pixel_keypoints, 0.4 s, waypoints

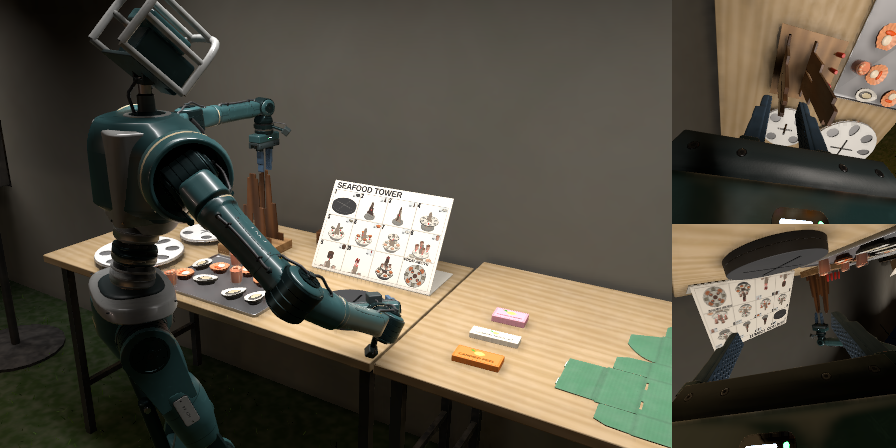R 71 194 1540, -19 -13 97, -98 6 -18, 110. L -246 -197 2151, -1 95 32, -54 27 -80, 31. Base. Camera 1543, 0 -95 -32

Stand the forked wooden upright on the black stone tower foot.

R540634500552612500502618500 L428385508425437510432434506 B500500500
